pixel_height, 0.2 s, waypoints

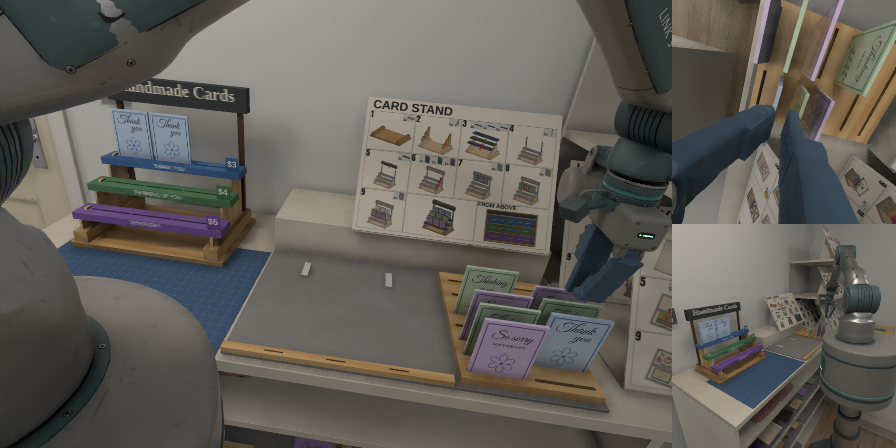R 381 303 455, 0 100 6, 12 -6 99, 11. Base. Camera 478, 4 45 89, 100 -8 0

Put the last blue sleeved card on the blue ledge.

R588298161501500499500 B500500500
